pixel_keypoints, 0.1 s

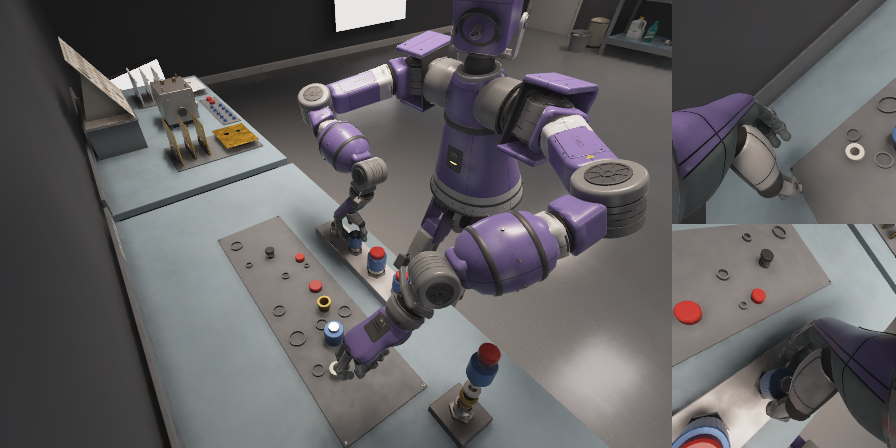R 53 37 1048, 31 82 47, -79 -6 61, 41, tips 14 16 125, 25 71 125, 6 73 125, -11 43 56. L 51 253 667, 2 76 65, 92 -27 29, 50, tips 15 -14 125, 24 -79 126, 6 -79 126, -10 -40 66. Base. Camera 789, -2 -76 -65

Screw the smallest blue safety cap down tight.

R503470488528515505506520494t500497500i500506500m500504500r500499505 L529647500542694499511714501t500500500i500500500m500500500r500499500 B500500500
